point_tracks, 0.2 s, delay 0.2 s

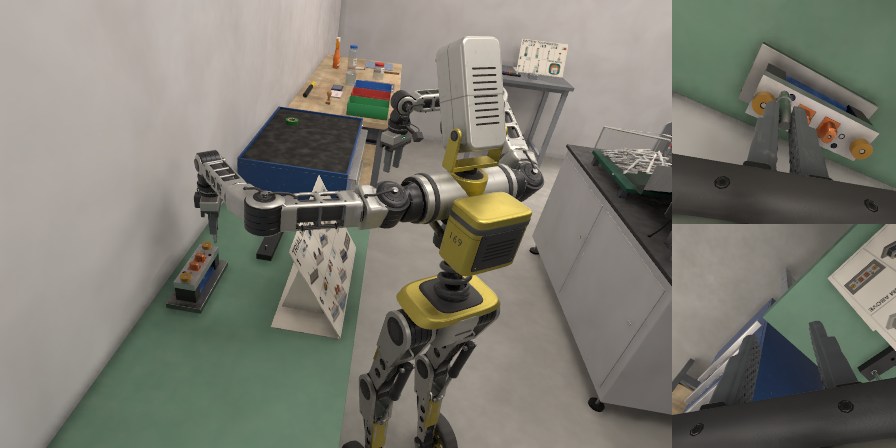R 180 -188 1422, -10 83 55, -64 37 -67, 44. L -353 12 1268, -9 83 55, 12 56 -82, 11. Base. Camera 910, 9 -83 -55
0: (396.9, 129.8, 1.357)
1: (395.9, 162.2, 1.444)
2: (385.0, 167.7, 1.401)
10: (210.1, 191.2, 1.201)
11: (212.2, 230.3, 1.255)
12: (213.4, 224.3, 1.280)
base: (0.000, 0.000, 0.000)

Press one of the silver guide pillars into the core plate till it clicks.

10: (180.7, 206.3, 1.128)
11: (184.5, 246.0, 1.186)
12: (185.7, 241.6, 1.203)
